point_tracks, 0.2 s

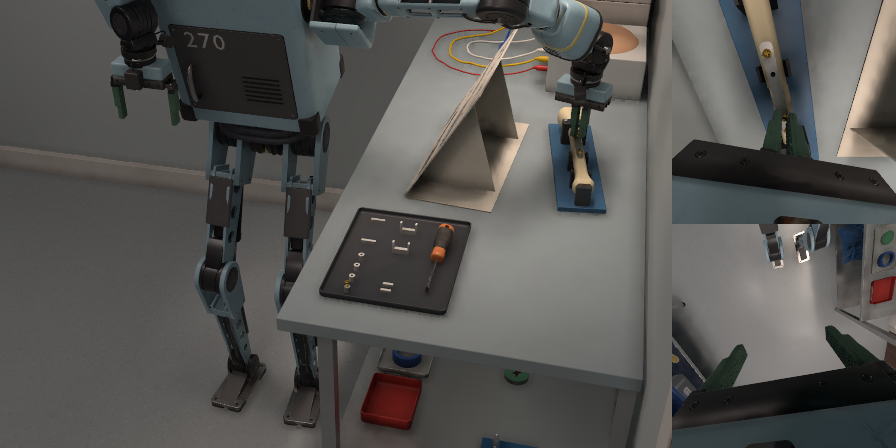R -388 -225 1903, 2 83 55, 96 14 -26, 110. L 543 -208 2061, 2 83 56, -83 -30 47, 8. Base. Camera 1060, -2 -83 -55
0: (139.5, 60.3, 1.837)
1: (119.7, 110.7, 1.920)
2: (176.4, 117.8, 1.887)
10: (584.1, 81.5, 1.994)
11: (571.3, 128.8, 2.068)
12: (583.1, 131.9, 2.055)
base: (0.000, 0.000, 0.000)

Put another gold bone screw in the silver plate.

0: (139.7, 60.1, 1.837)
1: (119.8, 110.6, 1.920)
2: (176.5, 117.7, 1.886)
10: (584.6, 81.7, 1.993)
11: (568.5, 128.2, 2.070)
12: (586.8, 132.9, 2.050)
